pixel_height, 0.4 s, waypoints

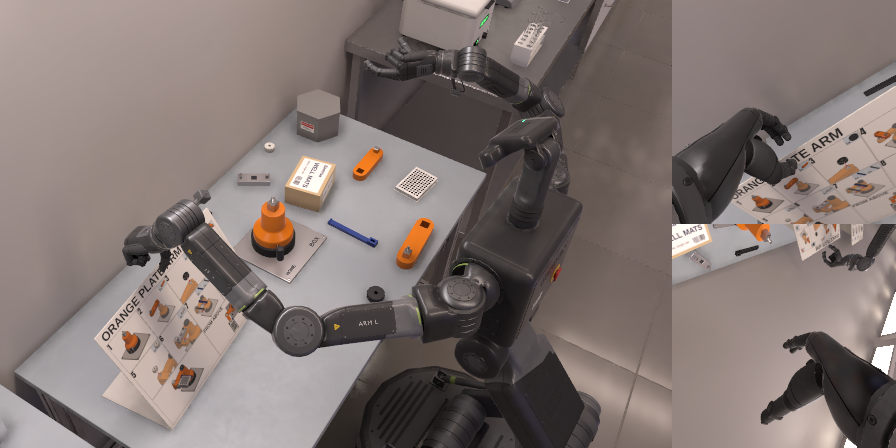R 190 933 1488, -69 -5 72, -71 25 -66, 96, tips 15 -12 123, 24 105 124, 6 106 125, -10 40 66, -22 39 60. L -323 1132 929, 0 100 0, 90 0 -43, 30, tips 15 -24 124, 24 -69 126, 6 -69 125, -10 -40 66, -22 -40 59. Base. Camera 1423, 5 73 69, 100 -7 0

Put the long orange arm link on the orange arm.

R381103380466478440500t500500500i500500500m499500500r500500501l500500500 L152262292500500500500t500500501i501500500m500500500r500500500l500500500
